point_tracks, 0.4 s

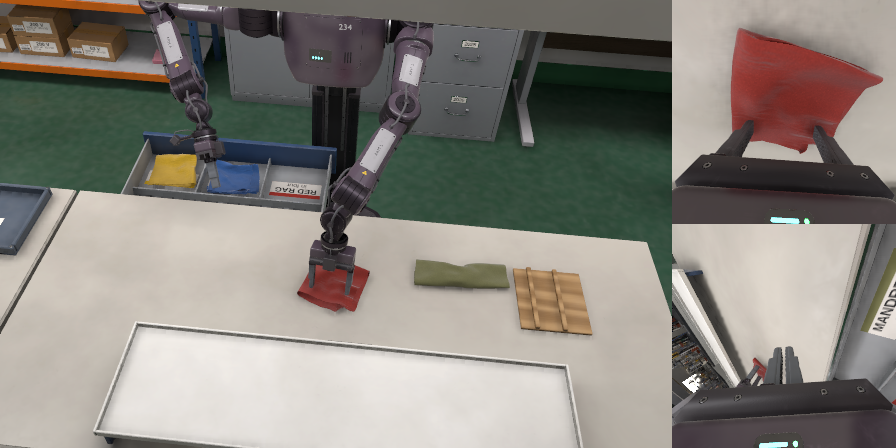R -342 -115 1791, 21 97 9, 4 -10 99, 4. L -17 163 1653, -9 86 50, 97 18 -14, 85. Base. Camera 2130, 3 -69 -72
0: (205.2, 141.2, 1.780)
1: (213.8, 182.9, 1.779)
2: (215.7, 182.5, 1.803)
10: (332.5, 246.5, 1.593)
11: (348.2, 288.8, 1.646)
12: (309.3, 281.0, 1.661)
base: (0.000, 0.000, 0.000)

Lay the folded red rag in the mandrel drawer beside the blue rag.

0: (205.1, 141.2, 1.780)
1: (213.7, 182.9, 1.777)
2: (215.8, 182.6, 1.804)
10: (332.4, 249.1, 1.599)
11: (348.0, 291.2, 1.652)
12: (309.3, 283.4, 1.667)
